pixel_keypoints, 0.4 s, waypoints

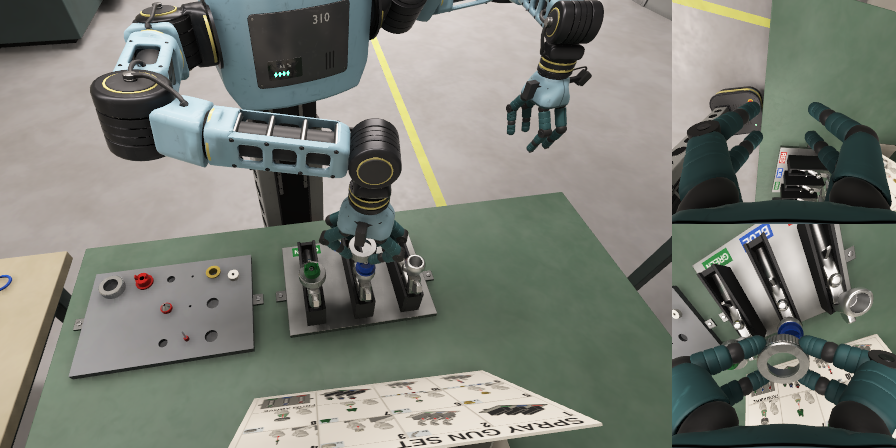R 45 51 663, -2 64 77, 97 21 -15, 26, tips 19 -22 108, 19 20 108, -19 20 108, -19 -21 108. L 404 -185 813, 2 71 71, 31 67 -68, 49, tips 19 33 131, 19 -33 131, -19 -33 131, -19 33 131. Base. Camera 715, 1 -64 -77

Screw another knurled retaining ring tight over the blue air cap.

R536482520521548514539553518t500510495i500482487m500482487r500519486 L712283500702381496679354502t500501500i500499500m500499500r500500500 B500500500
